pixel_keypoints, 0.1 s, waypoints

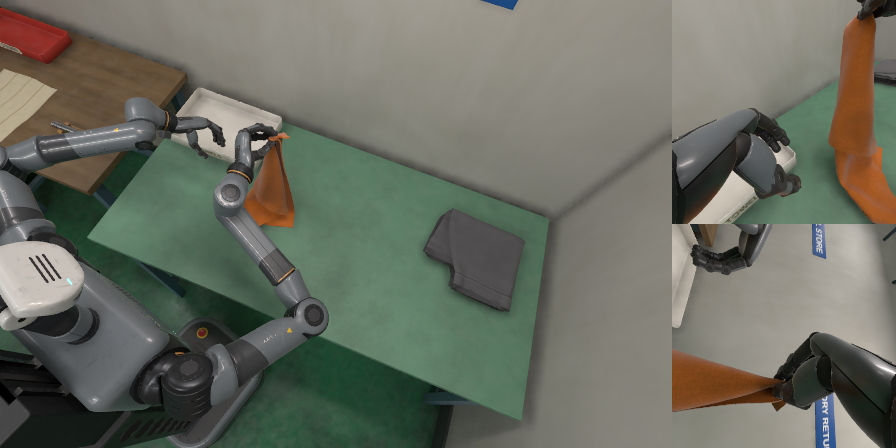R -179 -231 985, 68 -42 60, -46 -88 -9, 0, tips 17 36 124, 24 53 125, 6 53 125, -13 47 121. L -386 -237 1141, 28 61 74, -67 68 -31, 46, tips 17 -16 124, 26 -78 125, 6 -78 125, -15 -77 121. Base. Camera 1162, 8 -44 -90

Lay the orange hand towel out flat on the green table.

R405387535442371532440365533t503530486i498481491m500490495r500500500 L361340506372393514386377511t500500499i500500500m500501500r500500500 B500500500
